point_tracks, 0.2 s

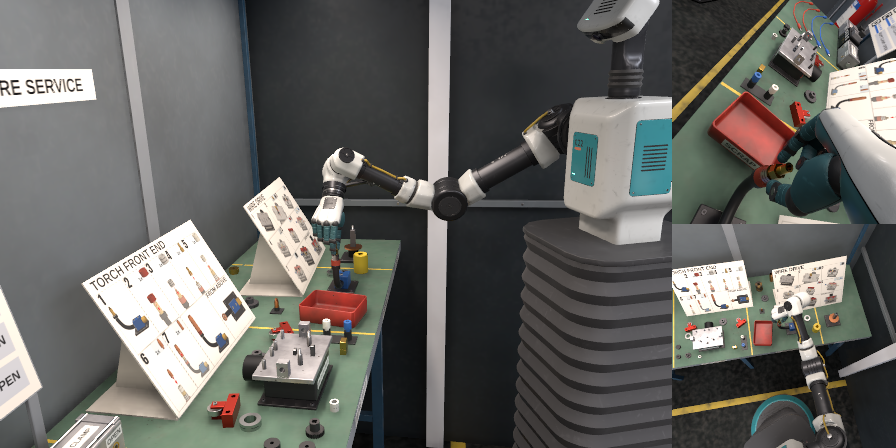R -3 65 1429, 4 96 27, -26 27 -93, 11, tips 15 29 125, 15 65 126, 6 44 74, -10 40 66, -21 39 59. Base. Camera 600, -4 -96 -27
0: (332.3, 203.8, 1.396)
1: (335.6, 245.5, 1.443)
2: (332.5, 249.1, 1.414)
3: (0.015, 0.029, 0.125)
4: (0.015, 0.065, 0.126)
5: (0.006, 0.044, 0.074)
6: (-0.010, 0.040, 0.066)
7: (-0.021, 0.039, 0.059)
base: (0.000, 0.000, 0.000)

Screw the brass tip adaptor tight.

0: (332.0, 203.9, 1.396)
1: (335.1, 245.8, 1.441)
2: (332.6, 248.8, 1.417)
3: (0.015, 0.035, 0.125)
4: (0.015, 0.059, 0.126)
